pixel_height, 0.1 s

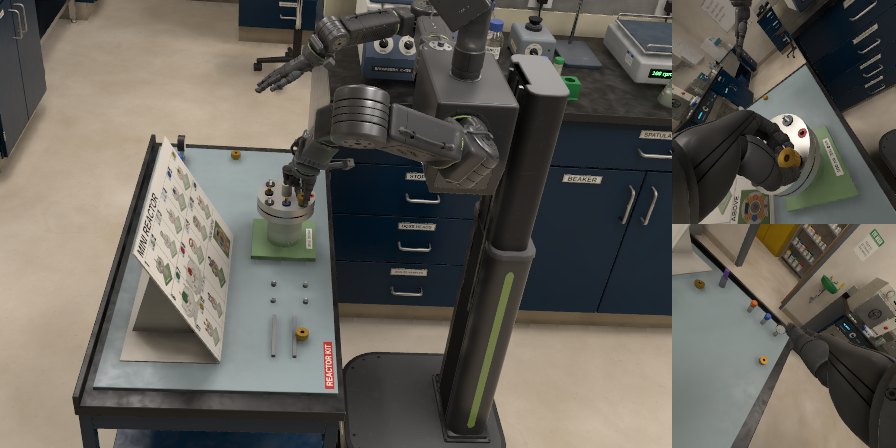R -42 938 1904, 0 100 1, -100 0 -5, 23, tips 46 87 62, 23 120 82, 4 126 89, -15 122 82, -33 103 72. L 8 979 1498, 0 100 0, 30 0 -95, 19, tips 12 -21 104, 20 -53 105, 5 -53 105, -9 -35 47, -18 -35 43. Base. Camera 1146, 5 57 82, 100 -8 0

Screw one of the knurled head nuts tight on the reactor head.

R290096209500500500500t500500500i500500500m500503496r500500500l500499500 L302195167500531500485t503484495i498511496m500508497r500500500l500500500 B500500500
